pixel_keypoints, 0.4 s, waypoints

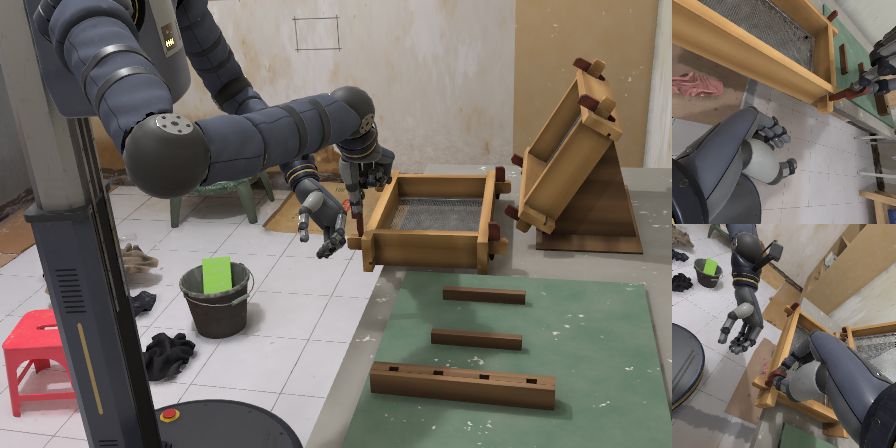R 37 -33 1255, 3 89 46, 26 -45 85, 0, tips 15 37 124, 16 56 125, 7 45 64, -10 42 58, -22 42 52. L -36 30 1369, -25 72 -65, -90 -42 -12, 24, tips 15 -27 124, 21 -67 125, 4 -66 125, -13 -67 122, -28 -69 109. Camera 1413, -8 -91 -41

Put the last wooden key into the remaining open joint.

R520372502520479500524469504t501507498i501494498m500500500r500499501l500500500 L496454501469517501489530500t500500500i500500500m500500500r500499500l500500500
